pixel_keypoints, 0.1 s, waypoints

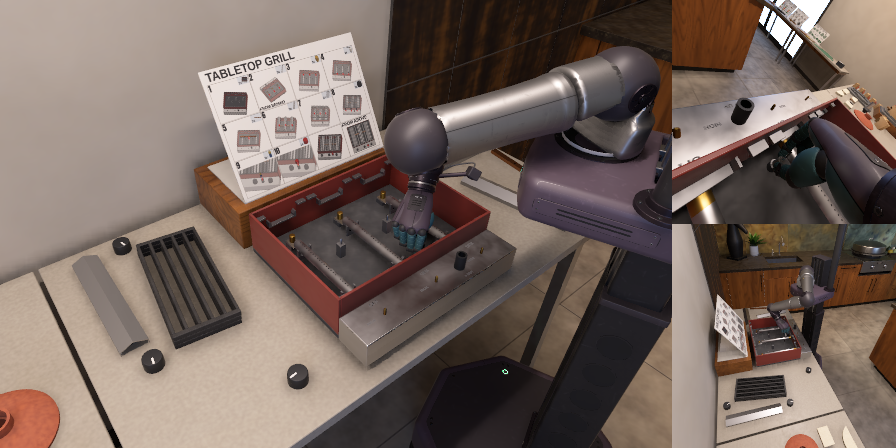R 179 65 1131, 3 84 54, -37 51 -78, 0, tips 16 37 124, 16 59 125, 7 45 63, -10 43 56, -22 42 51. Base. Camera 833, 1 -77 -64

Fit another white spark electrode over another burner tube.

R584476502582541502579549502t503516494i503483494m500500500r500500500l500500500 B500500500
